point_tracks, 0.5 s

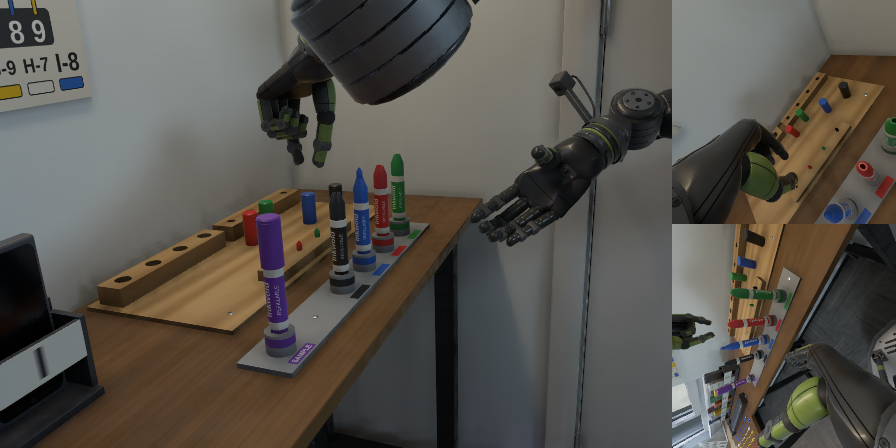R 212 -44 766, -68 19 -71, -44 67 60, 96, tips 15 -12 123, 21 106 124, 4 106 125, -13 107 122, -28 104 102. L -35 -87 789, 6 96 27, 70 15 -69, 10, tips 15 -29 124, 15 -65 126, 7 -44 74, -10 -40 66, -21 -39 60. Camera 1045, -6 -95 -30
0: (549.9, 173.7, 0.851)
1: (537.9, 152.3, 0.731)
2: (480.2, 218.7, 0.801)
3: (0.015, -0.012, 0.123)
4: (0.021, 0.106, 0.124)
5: (0.004, 0.106, 0.125)
6: (-0.013, 0.107, 0.122)
7: (-0.028, 0.104, 0.102)
10: (299.4, 55.6, 0.756)
11: (315.1, 154.7, 0.778)
12: (299.0, 153.0, 0.799)
13: (0.015, -0.029, 0.124)
14: (0.015, -0.065, 0.126)
15: (0.007, -0.044, 0.074)
16: (-0.010, -0.040, 0.066)
17: (-0.021, -0.039, 0.060)

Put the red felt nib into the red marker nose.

0: (549.9, 173.6, 0.852)
1: (538.0, 152.2, 0.731)
2: (480.2, 218.6, 0.801)
10: (289.0, 108.7, 0.783)
11: (302.2, 203.3, 0.805)
12: (290.5, 199.1, 0.830)
13: (0.015, -0.029, 0.125)
14: (0.015, -0.065, 0.125)
